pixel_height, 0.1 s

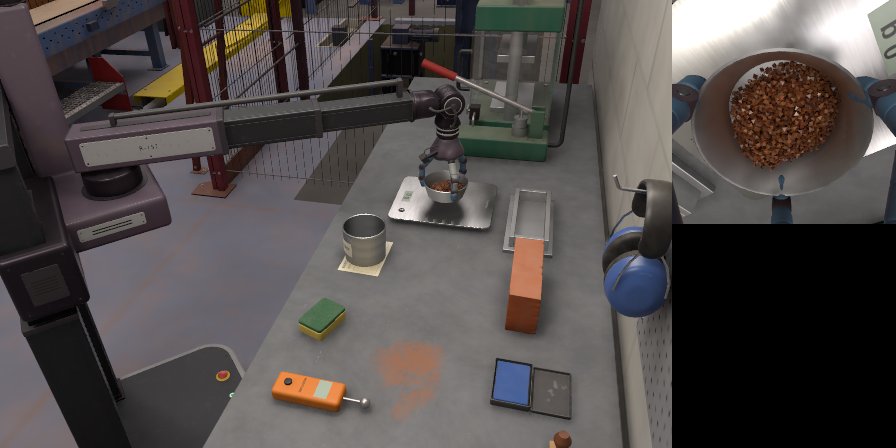R 252 854 1466, 1 100 0, -17 0 99, 110, tips 0 -68 147, 54 28 147, -54 28 147. Camera 926, -4 55 83, 100 7 0

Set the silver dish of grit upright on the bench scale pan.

R445185065500500500485t502516501i481484499m512491500
